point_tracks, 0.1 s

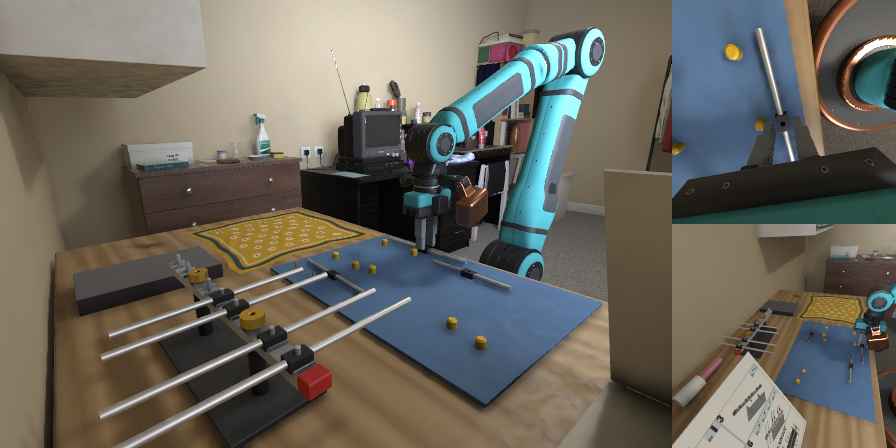R 207 42 823, 3 96 28, 79 -19 58, 26. Base. Camera 303, -3 -96 -27
0: (426.7, 190.1, 0.790)
1: (418.0, 243.4, 0.809)
2: (430.7, 239.0, 0.836)
base: (0.000, 0.000, 0.000)

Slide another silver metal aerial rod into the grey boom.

0: (426.8, 194.1, 0.791)
1: (418.1, 247.2, 0.811)
2: (430.8, 242.8, 0.837)
